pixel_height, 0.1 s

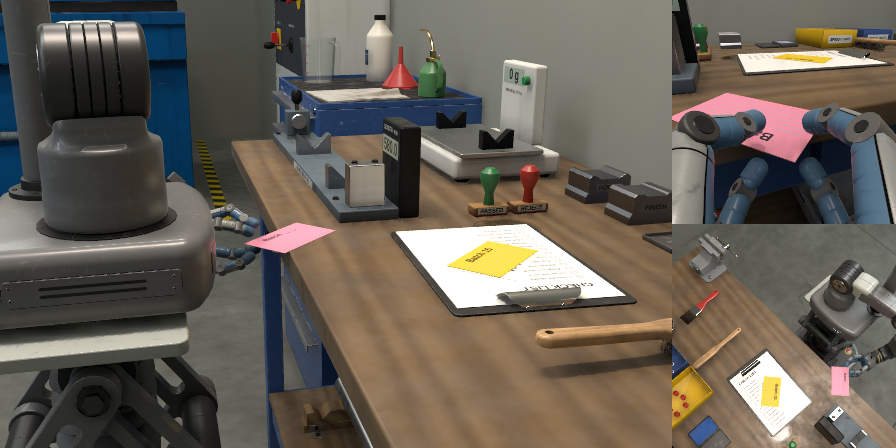R -130 353 1076, 99 -1 -12, -8 70 -70, 37, tips 0 -26 123, 26 0 123, 0 25 123, -26 0 123. Camera 357, 0 29 96, 100 1 0

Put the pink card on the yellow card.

R253239004500500500501t500500499i501500500m500500500r499500500
